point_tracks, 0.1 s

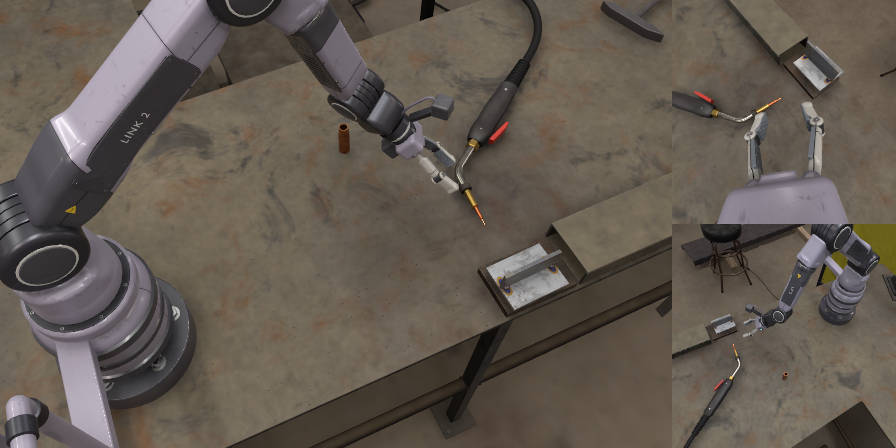R 167 -79 928, 70 48 52, -4 77 -64, 44. Camera 919, -4 -52 -85
0: (393.8, 125.4, 0.865)
1: (444.7, 155.5, 0.949)
2: (447.8, 185.9, 0.908)

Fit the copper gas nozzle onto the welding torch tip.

0: (360.6, 107.8, 0.897)
1: (415.6, 139.0, 0.975)
2: (416.7, 166.8, 0.933)
